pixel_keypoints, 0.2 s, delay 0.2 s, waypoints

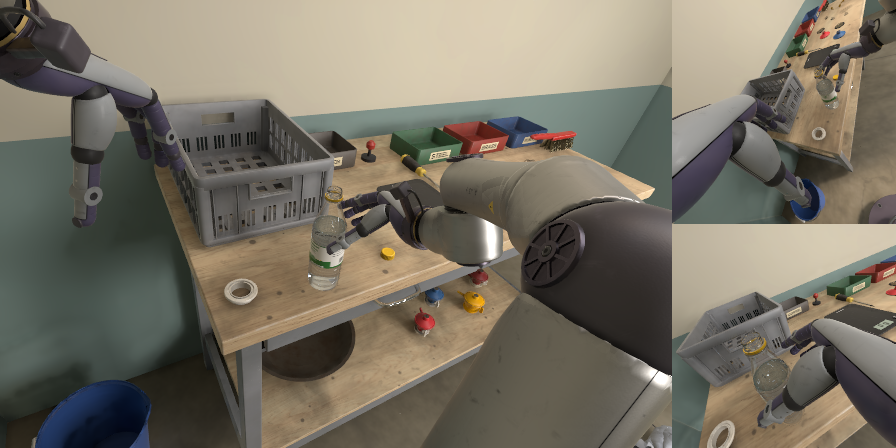R 10 5 677, -83 33 45, 21 -57 80, 104, tips 17 -9 137, 28 111 138, 6 111 138, -17 112 134. L -216 -45 400, -11 80 58, -27 54 -80, 106, tips 17 12 136, 28 -115 137, 6 -116 138, -18 -116 134. Camera 535, 11 -80 -58

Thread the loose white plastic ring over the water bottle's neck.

R601439438528509442538453444t500500500i500500500m500500500r500500500 L269258500
